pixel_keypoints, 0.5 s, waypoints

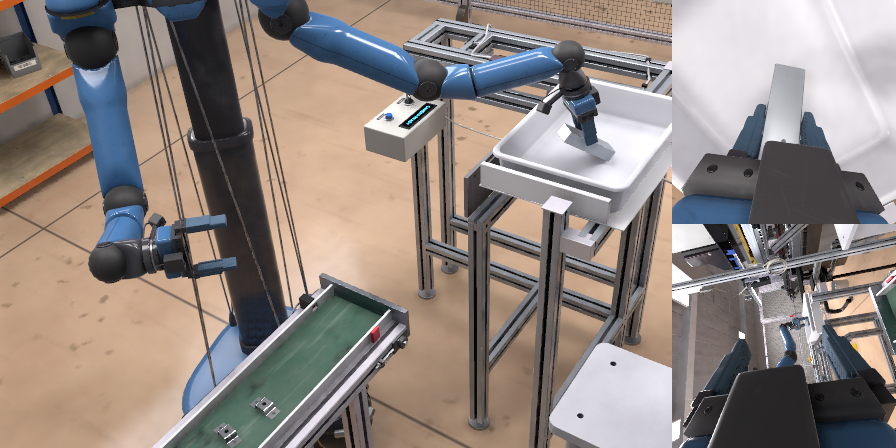R -211 37 1543, 99 -16 4, 11 79 60, 94. L 608 -219 1963, 37 71 60, 15 59 -79, 47. Camera 1276, -11 -79 -61

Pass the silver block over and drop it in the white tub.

R327543500383492500395561500 L734312504748380505739363501
